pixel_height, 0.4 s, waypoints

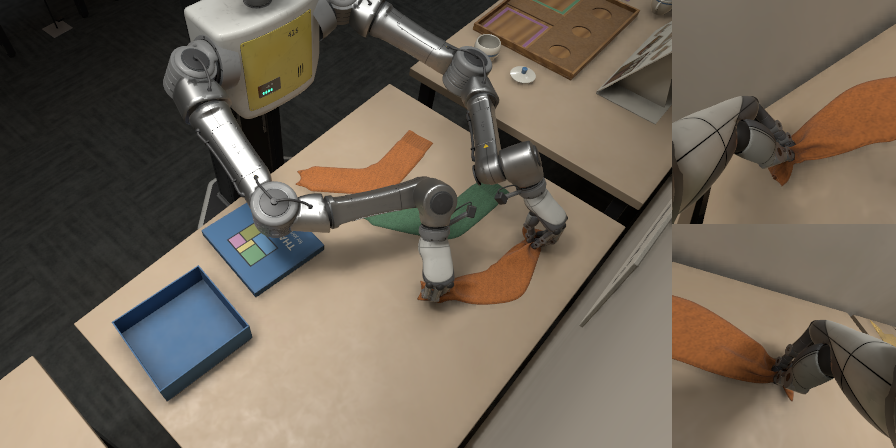R 247 1126 606, 0 100 0, 7 0 -100, 0, tips 17 42 135, 27 54 136, 4 53 135, -11 52 131. L 504 1126 744, 0 100 0, -81 0 59, 0, tips 17 -42 135, 25 -56 136, 9 -56 136, -11 -51 132. Base. Camera 1144, 1 82 57, 100 -1 0

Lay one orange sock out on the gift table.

R437284042500500500500t505538481i493478489m502490494r500500500 L537235042500500500501t506460479i494523489m497512493r500500500 B500500500
